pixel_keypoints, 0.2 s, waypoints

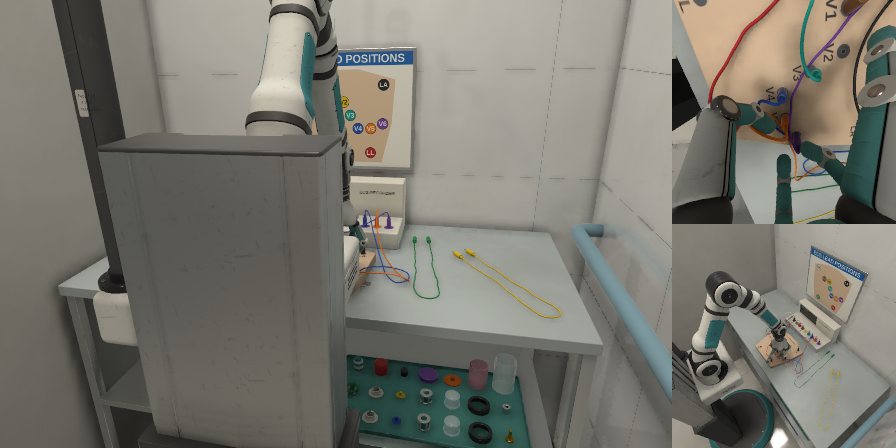R 7 79 1182, 3 94 35, 96 -12 25, 41, tips 0 -29 132, 112 -37 129, 17 23 132, -17 23 133, -113 -37 129. Base. Camera 570, -3 -94 -35

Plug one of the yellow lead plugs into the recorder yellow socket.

R504449487494519488515515486t500501500i500500500m500500500r500500500l500500500 B500500500
